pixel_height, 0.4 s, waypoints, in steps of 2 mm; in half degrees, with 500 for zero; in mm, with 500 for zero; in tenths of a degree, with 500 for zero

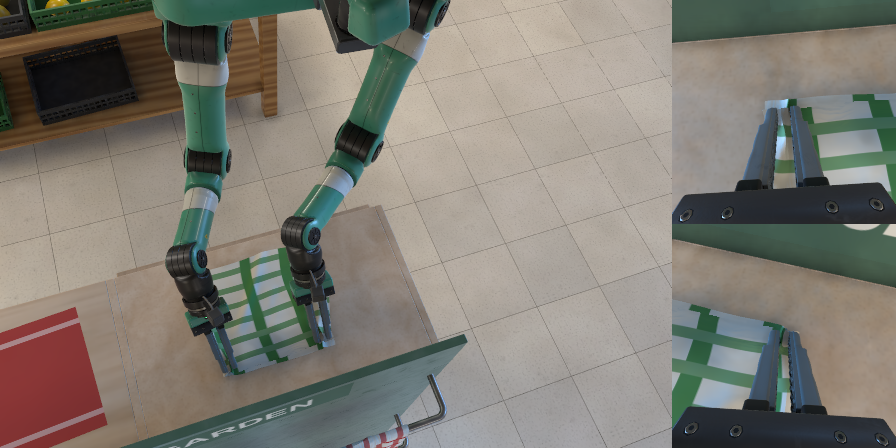R -115 1332 341, 32 72 -62, -89 0 -46, 9. L 75 1332 408, 22 78 -58, -94 0 -35, 14. Base. Camera 2488, 7 89 45, 100 -8 0

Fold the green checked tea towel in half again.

R230362577501499500495 L317334577501500501493 B500500500
